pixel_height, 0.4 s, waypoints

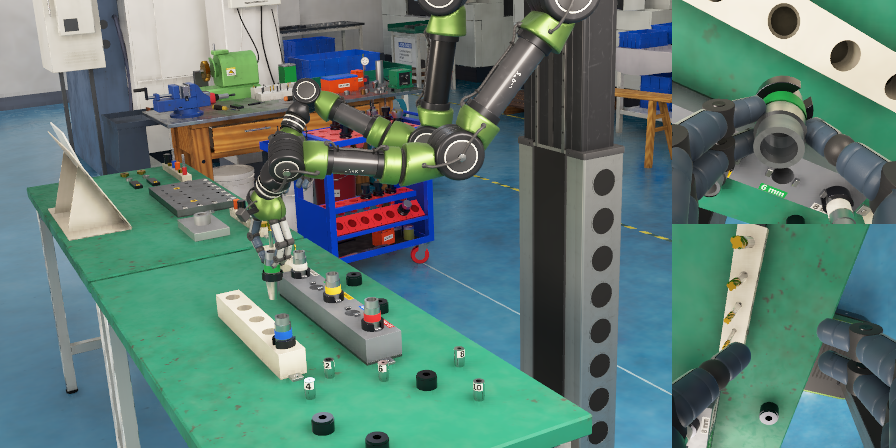R -147 577 2260, 0 100 0, 69 0 72, 42, tips 0 -30 145, 12 29 147, -12 29 147. L -176 610 1782, 0 100 -1, -74 1 67, 23, tips 0 20 144, 12 -20 147, -12 -20 147. Base. Camera 781, -2 29 96, 100 6 0

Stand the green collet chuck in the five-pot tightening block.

R293184204500500500501t500500500i500501500m500500500 L296243174501572499485t500485494i500513496m500514496 B500500500
